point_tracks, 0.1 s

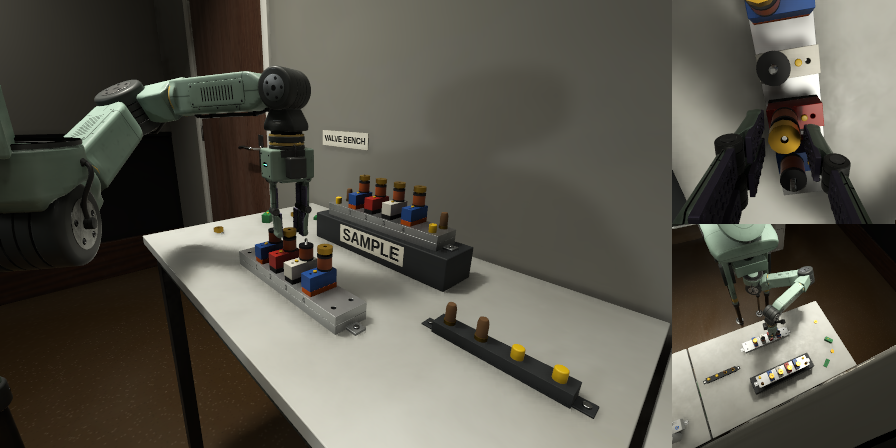R -90 4 644, -1 95 31, -85 15 -50, 33. Base. Camera 1175, 1 -95 -32
0: (286.6, 162.4, 0.606)
1: (300.9, 222.8, 0.657)
2: (275.7, 227.0, 0.630)
base: (0.000, 0.000, 0.000)

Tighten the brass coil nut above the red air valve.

0: (286.6, 162.4, 0.606)
1: (294.9, 222.9, 0.655)
2: (282.0, 226.9, 0.632)
